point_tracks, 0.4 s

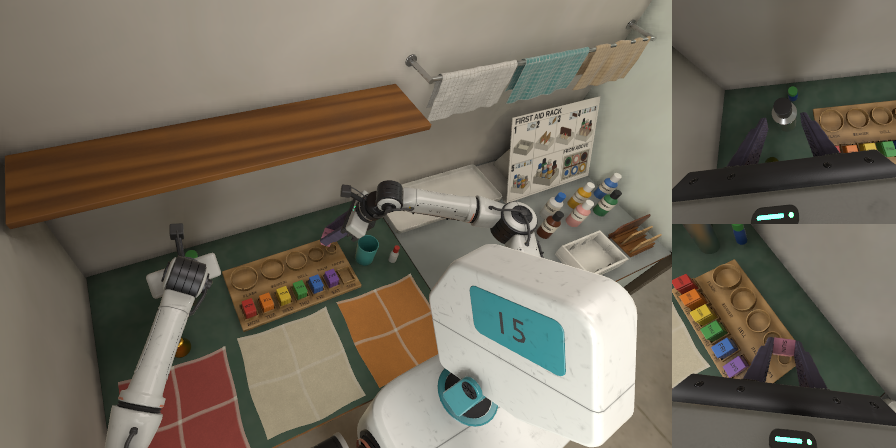R -21 30 1161, -57 37 73, 30 -74 61, 37. L -347 110 932, -36 8 93, 88 -31 37, 61. Base. Camera 1792, 12 -61 -79
0: (353.1, 217.5, 1.073)
1: (324.3, 241.4, 1.143)
2: (330.5, 226.1, 1.178)
10: (183.4, 273.3, 0.821)
11: (200.3, 265.1, 0.947)
12: (164.1, 277.8, 0.917)
base: (0.000, 0.000, 0.000)

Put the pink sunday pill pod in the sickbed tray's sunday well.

0: (361.7, 221.2, 1.070)
1: (334.1, 249.6, 1.131)
2: (334.7, 234.5, 1.163)
10: (183.4, 273.1, 0.820)
11: (200.3, 264.9, 0.947)
12: (164.1, 277.6, 0.917)
